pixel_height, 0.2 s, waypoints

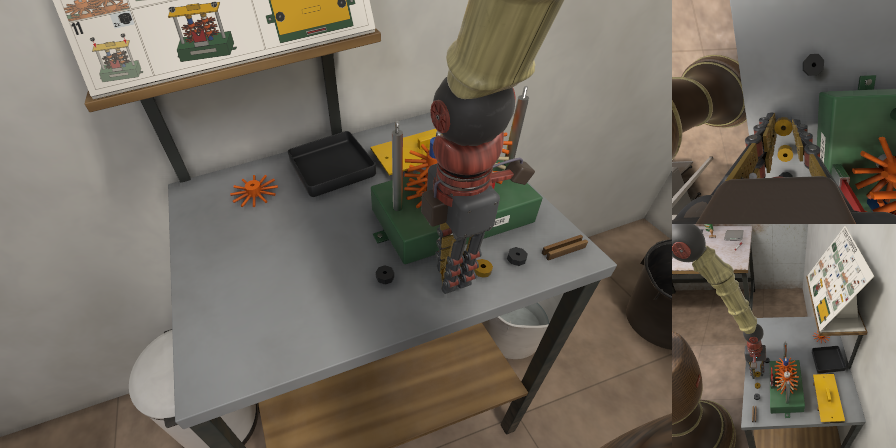R 120 512 393, 0 100 0, -31 0 95, 26. Base. Camera 545, -8 71 70, 99 11 0

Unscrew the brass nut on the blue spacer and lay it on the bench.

R449274023500500500491 B500500500
